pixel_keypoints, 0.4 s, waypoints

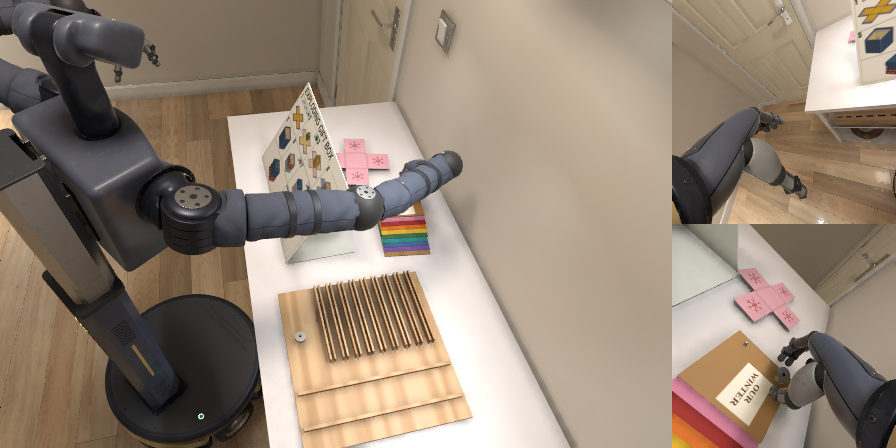R 217 -99 1313, -7 62 78, -32 -75 58, 40, tips 15 19 124, 24 74 125, 6 75 126, -10 40 66, -21 39 59. L -545 -423 1222, -6 63 78, -66 56 -50, 96, tips 15 12 123, 21 -106 124, 4 -106 125, -13 -107 122, -28 -104 102. Base. Camera 1002, 6 -63 -78

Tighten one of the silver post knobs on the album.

R582404499577457502570440496t500507500i500493500m500491500r500500500l500500500 L288206500 B500500500
